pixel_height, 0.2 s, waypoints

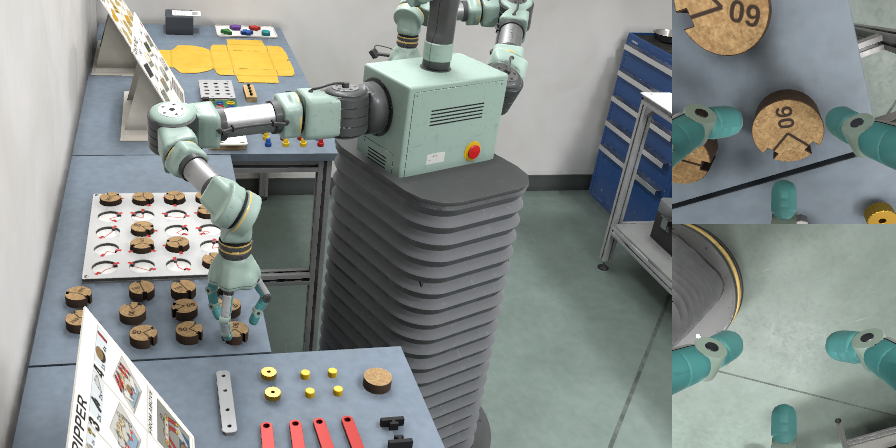R 244 753 2194, 0 100 0, 67 0 74, 59, tips 0 -38 147, 33 19 147, -33 19 146. L -121 892 1253, 0 100 0, 93 0 36, 60, tips 0 38 146, 33 -19 147, -33 -19 147. Base. Camera 932, 4 47 88, 100 -8 0

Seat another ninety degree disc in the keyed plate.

R400096179500500500501t500500500i499499500m501500500 L234321037t500500501i500500500m500500500 B500500500
